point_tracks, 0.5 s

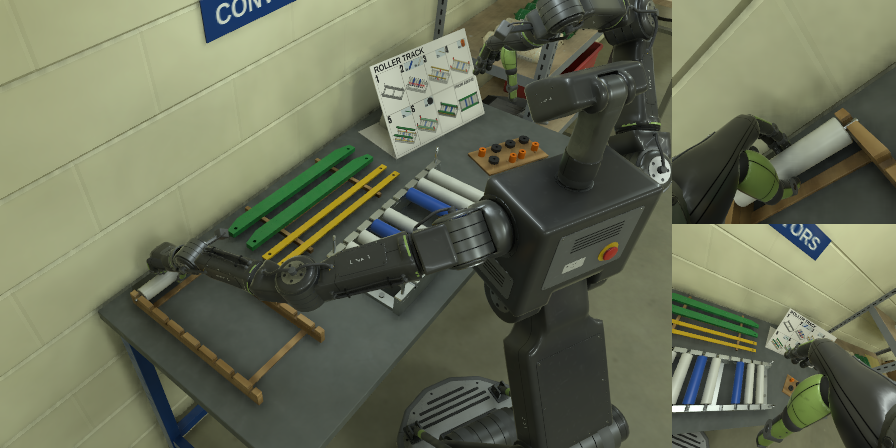R 332 -295 1213, 0 72 70, -43 -63 65, 96, tips 15 -12 123, 21 106 124, 4 106 125, -13 107 122, -28 104 102. L -416 122 1480, -17 61 78, 76 58 -29, 36, tips 15 -21 125, 24 -72 126, 6 -72 126, -10 -40 66, -21 -40 59. Base. Camera 1156, 0 -72 -70
0: (506.1, 26.5, 1.130)
1: (511.7, 94.8, 1.176)
2: (478.0, 68.6, 1.251)
3: (0.015, -0.012, 0.123)
4: (0.021, 0.106, 0.124)
5: (0.004, 0.106, 0.125)
6: (-0.013, 0.107, 0.122)
7: (-0.028, 0.104, 0.102)
10: (168.9, 243.5, 1.387)
11: (179.0, 277.7, 1.472)
12: (164.1, 264.4, 1.489)
13: (0.015, -0.021, 0.125)
14: (0.024, -0.072, 0.126)
15: (0.006, -0.072, 0.126)
16: (-0.010, -0.040, 0.066)
17: (-0.021, -0.040, 0.059)
base: (0.000, 0.000, 0.000)

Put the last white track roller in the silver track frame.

10: (168.9, 243.4, 1.388)
11: (176.5, 275.4, 1.475)
12: (166.6, 266.5, 1.486)
13: (0.017, -0.043, 0.119)
14: (0.023, -0.061, 0.123)
15: (0.006, -0.062, 0.123)
16: (-0.010, -0.040, 0.063)
17: (-0.021, -0.040, 0.056)
